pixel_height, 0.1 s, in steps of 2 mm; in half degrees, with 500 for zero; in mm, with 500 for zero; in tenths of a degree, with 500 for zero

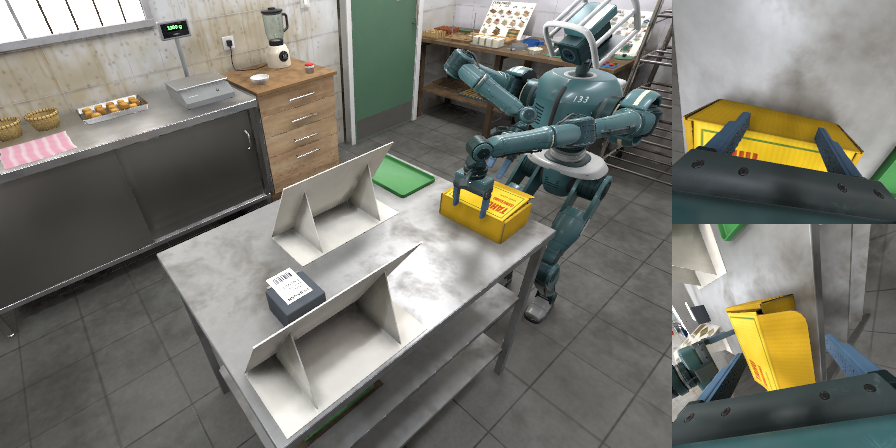R 521 699 1203, -51 74 -44, 56 68 48, 110. L 383 726 1020, 0 100 0, -64 0 77, 90. Base. Camera 1634, -4 60 80, 100 6 0

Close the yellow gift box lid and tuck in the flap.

R492171464501500498501 L468207454 B500500500
